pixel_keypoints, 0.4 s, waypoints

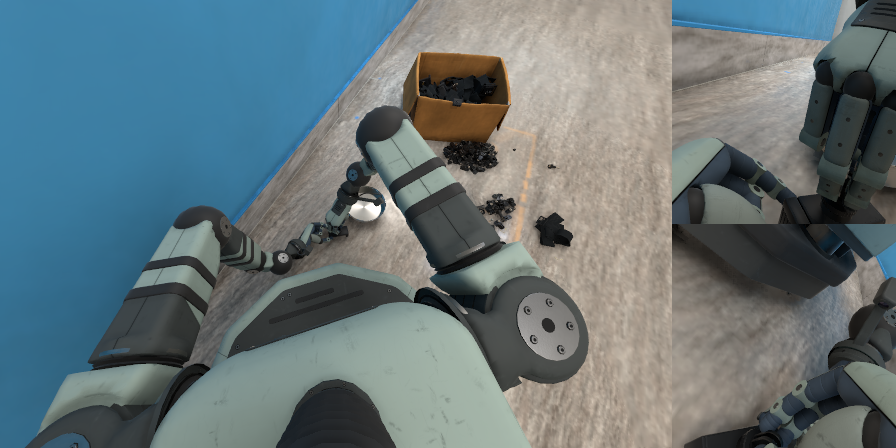R 8 13 745, 0 45 89, -66 67 -34, 5, tips 13 31 105, 20 50 105, 5 47 105, -8 34 53. L -23 31 768, 86 6 51, 20 87 -45, 15, tips 12 -20 104, 13 -58 105, 5 -38 53, -9 -36 47. Head -17 63. Camera 724, 0 -45 -89

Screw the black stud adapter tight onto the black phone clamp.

R502477501503504498499506505t501509497i499496499m500496499r500500498 L459510500493516504491509496t503476492i504524491m500500500r500500500
